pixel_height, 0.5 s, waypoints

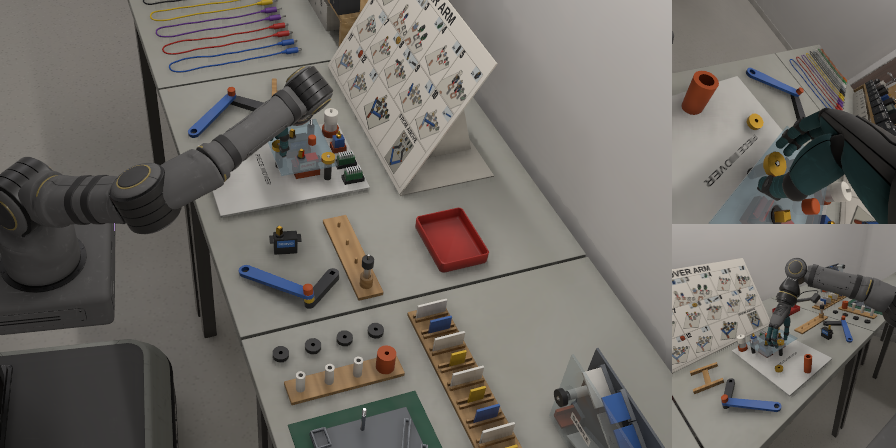R -66 1069 1275, 0 100 0, -41 0 91, 37, tips 13 14 105, 18 64 105, 4 64 105. Camera 1134, 3 71 71, 100 -4 0

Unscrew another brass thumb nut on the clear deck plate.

R277136080500543499499t500500500i500500500m500501500
